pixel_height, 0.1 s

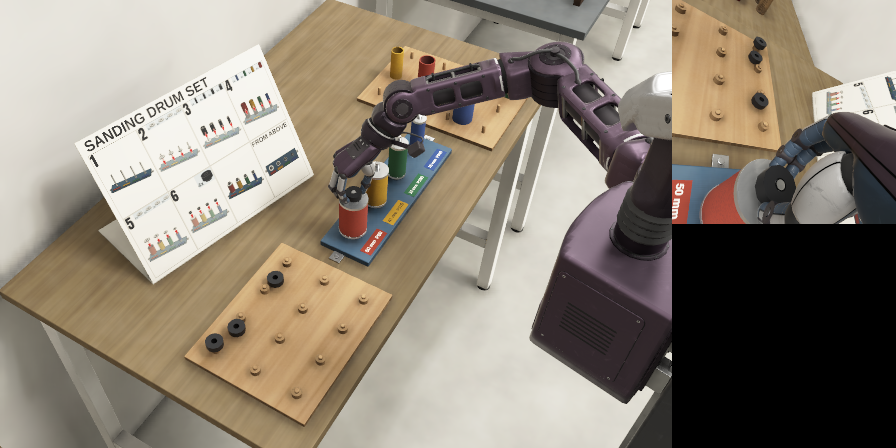R 28 990 966, 0 100 1, -91 1 -41, 24, tips 12 21 104, 21 57 105, 6 57 105, -8 34 51, -18 33 46. Base. Camera 1107, 0 74 67, 100 0 0

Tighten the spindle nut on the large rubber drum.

R352192116500536500485t504532487i497483494m499485494r500500498l500500498 B500500500
